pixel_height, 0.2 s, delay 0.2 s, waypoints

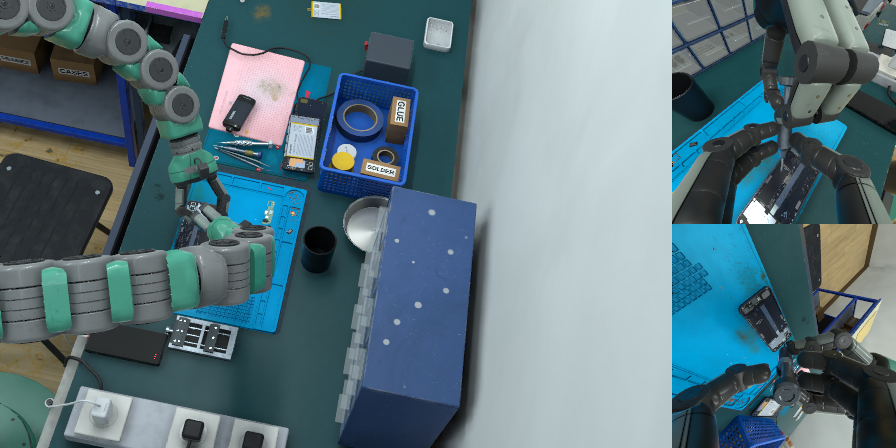R -64 1393 847, -33 72 61, -67 -63 39, 24, tips 0 -21 128, 12 20 130, -12 20 130. L -76 1403 870, 32 71 -63, -89 0 -45, 10, tips 0 14 144, 12 -13 146, -12 -13 146. Camera 1531, 11 84 53, 99 -13 0

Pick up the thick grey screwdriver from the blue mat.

R211228127501500499502t500498500i500501500m500501500 L207221128500499500490t500490496i500507498m500507498
